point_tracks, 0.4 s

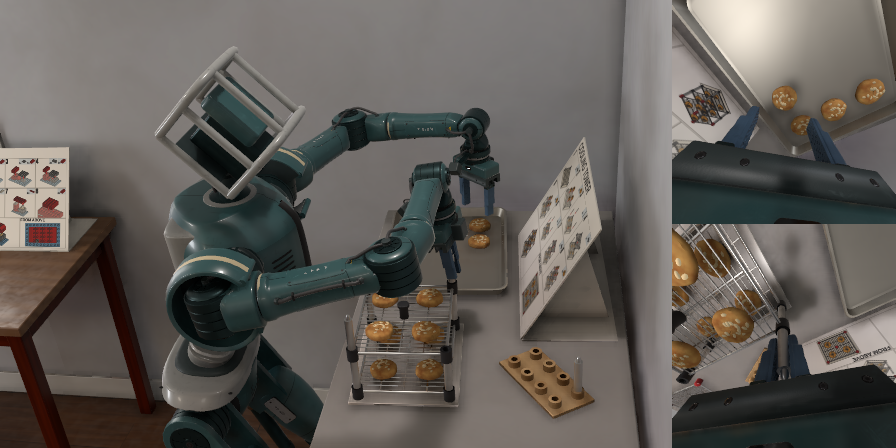R 239 94 1777, 26 87 41, 42 -49 76, 14. L 338 -46 2086, 11 87 49, -58 -34 74, 68. Base. Camera 1127, -11 -87 -49
0: (439.8, 217.6, 1.728)
1: (449.5, 273.6, 1.764)
2: (454.8, 264.9, 1.790)
10: (474.6, 158.3, 2.028)
11: (463.8, 197.8, 2.119)
12: (489.5, 209.6, 2.054)
base: (0.000, 0.000, 0.000)

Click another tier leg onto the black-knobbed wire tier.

0: (439.6, 222.6, 1.733)
1: (450.3, 276.6, 1.775)
2: (453.5, 271.4, 1.790)
10: (474.6, 158.2, 2.028)
11: (463.7, 197.7, 2.119)
12: (489.5, 209.5, 2.054)
